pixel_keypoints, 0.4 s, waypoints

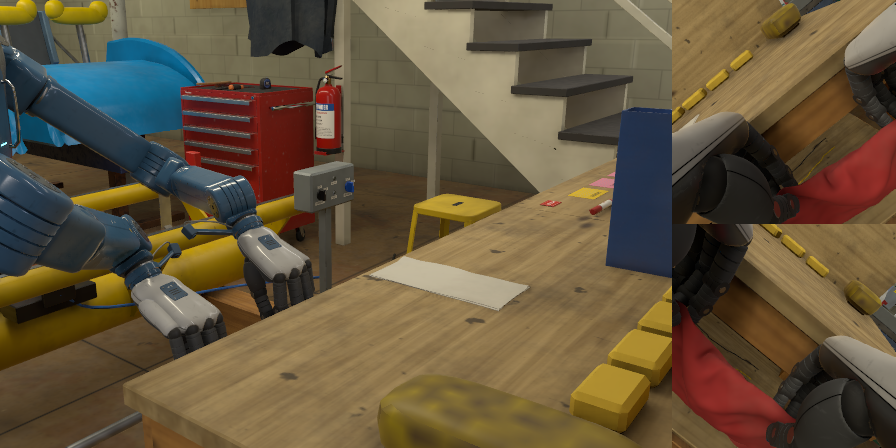R -234 270 1223, 12 97 20, 83 2 -56, 17, tips 22 51 177, 30 91 179, 5 88 180, -18 85 173, -39 83 155. L -113 201 1352, 10 98 18, -71 -5 70, 0, tips 21 -57 176, 30 -76 178, 5 -72 177, -18 -78 172, -39 -73 155. Camera 1345, -1 -96 -28

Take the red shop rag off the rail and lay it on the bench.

R354606493360703490369705497t500511497i500492498m500493498r500498499l500500500 L434564500437652502445654499t501489497i499508497m500502499r500500501l500500500
